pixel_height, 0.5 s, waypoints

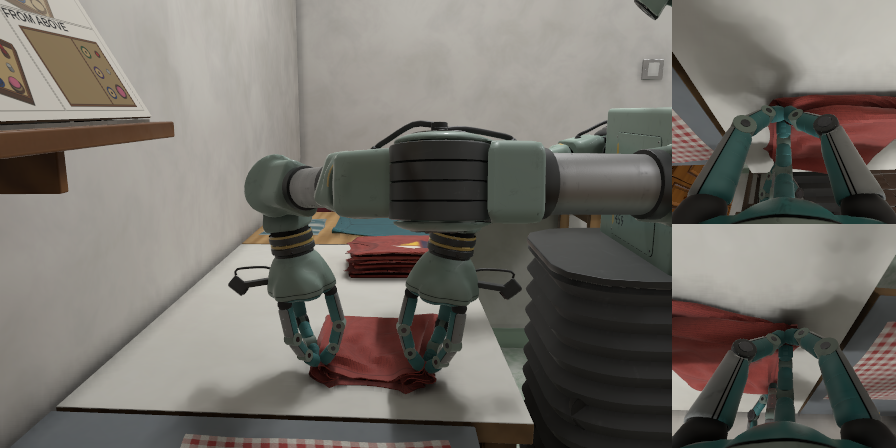R 118 333 725, -17 99 1, -51 -8 -85, 0, tips 0 -5 148, 7 4 147, -8 7 148. L -34 335 753, 17 98 -1, -37 8 93, 0, tips 0 6 147, 5 -3 147, -10 -6 148. Base. Camera 368, 0 20 98, 100 2 0

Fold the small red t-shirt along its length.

R422361033501499500530t500525483i471484476m531480474 L316356031500500500530t500476484i471516475m531518475 B500499500
